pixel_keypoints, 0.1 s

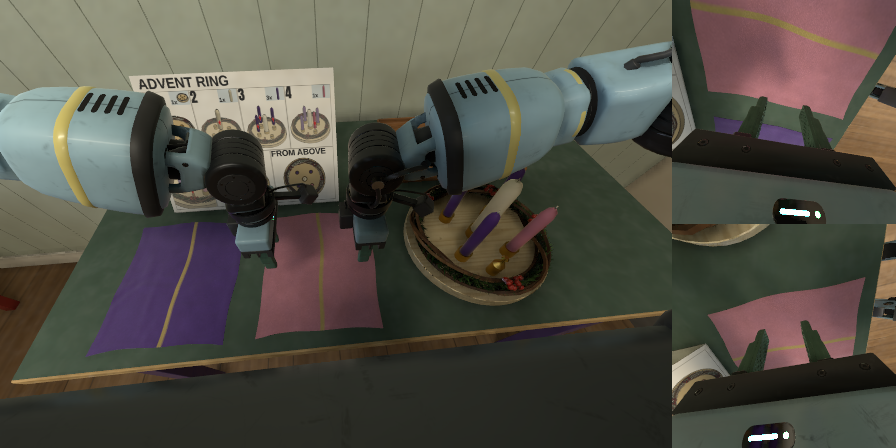R 50 39 492, 0 58 81, 8 81 -58, 46. L -124 51 484, 0 58 81, 8 81 -58, 46. Base. Head -6 54. Camera 505, 0 -58 -81

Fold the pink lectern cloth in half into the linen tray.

R531471507522509505527551505 L419481505 B500500500
